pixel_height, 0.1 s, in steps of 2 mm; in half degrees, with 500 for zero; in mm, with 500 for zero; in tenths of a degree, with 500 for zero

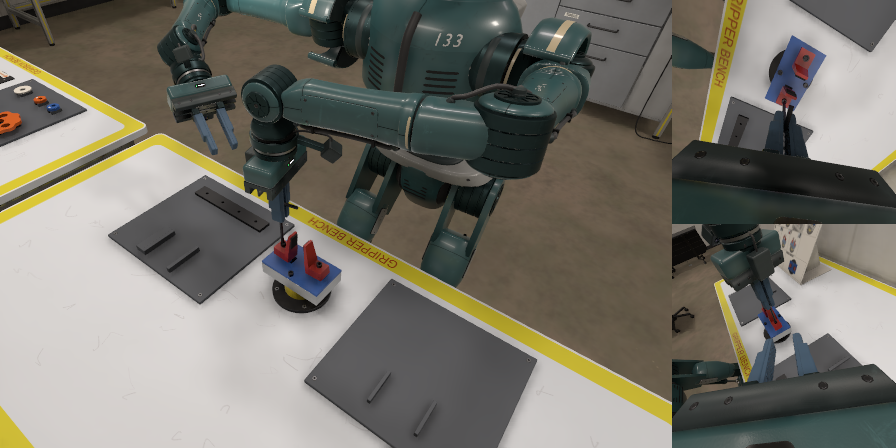R -188 439 670, 44 50 -74, -86 0 -51, 25. L -79 489 550, 0 100 0, -41 0 -91, 4. Base. Camera 1459, 2 68 73, 100 -3 0

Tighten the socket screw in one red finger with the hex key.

R222143510 L279209487500500500496
